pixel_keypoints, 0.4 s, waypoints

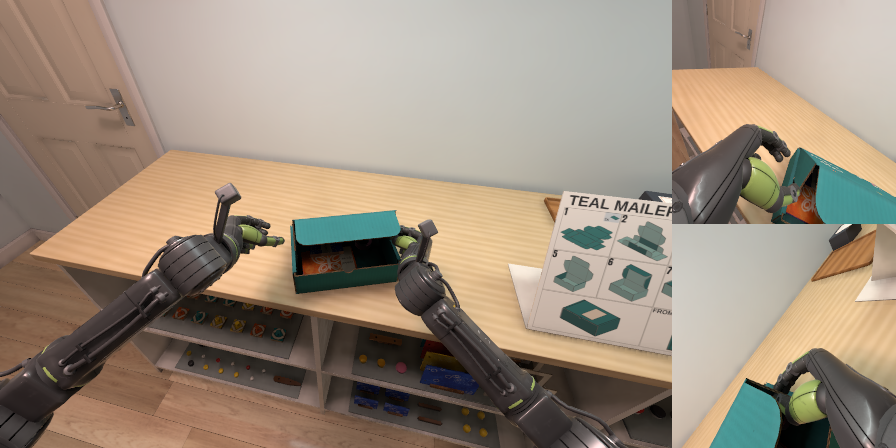R 136 20 698, -49 -34 80, 87 -10 49, 0, tips 18 41 122, 23 54 125, 9 57 124, -10 43 55, -22 42 51. L -135 22 608, 63 11 77, 68 40 -61, 39, tips 15 -20 125, 23 -74 125, 7 -74 125, -10 -40 66, -21 -39 60. Base. Head 0 41. Camera 1450, 0 -75 -66

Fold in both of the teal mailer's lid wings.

R594543501553512500559510500t504527485i498491496m496485492r500500500l500500500 L387457480445507468431482483t500503500i500497500m500497500r500500500l500500499 B500500500 E501500
